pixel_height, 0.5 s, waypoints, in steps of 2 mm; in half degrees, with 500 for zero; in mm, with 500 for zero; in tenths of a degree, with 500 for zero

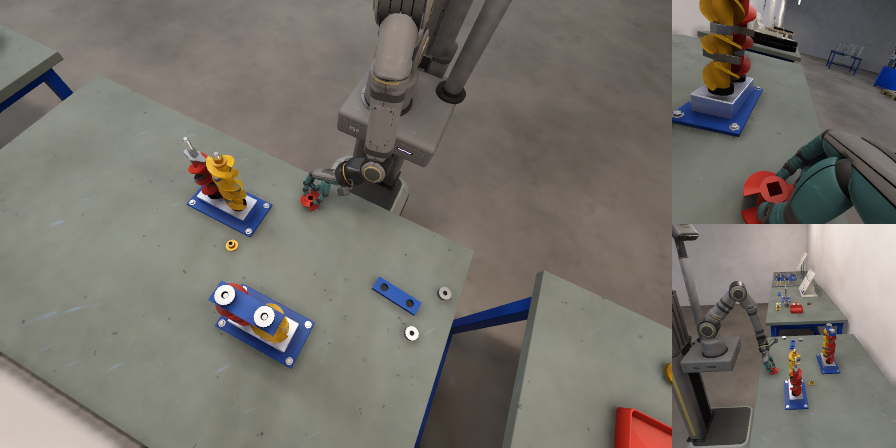R -11 716 411, -35 87 -36, -71 0 70, 15, tips 13 20 104, 13 58 105, 6 37 62. Base. Camera 1502, 7 90 42, 100 -8 0

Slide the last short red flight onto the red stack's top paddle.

R309192402500500500485t500512497i502488497m500500496 B499501500
